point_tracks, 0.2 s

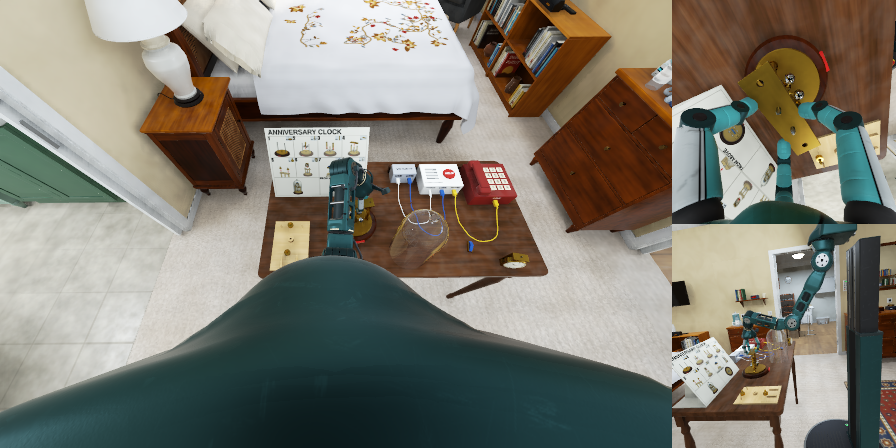R 79 -80 850, 1 46 89, -78 55 -28, 56, tips 0 -43 152, 25 14 153, -33 19 151. Base. Head -3 62. Camera 877, 0 -46 -89
0: (358.4, 182.2, 0.744)
1: (363.3, 196.8, 0.861)
2: (348.1, 207.4, 0.839)
3: (0.000, -0.043, 0.152)
4: (0.025, 0.014, 0.153)
5: (-0.033, 0.019, 0.151)
base: (0.000, 0.000, 0.000)
head: (-0.052, 1.089)

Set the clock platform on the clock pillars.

0: (358.3, 183.2, 0.747)
1: (361.7, 198.6, 0.862)
2: (349.6, 207.1, 0.845)
3: (0.000, -0.032, 0.149)
4: (-0.004, -0.002, 0.138)
5: (-0.016, 0.009, 0.145)
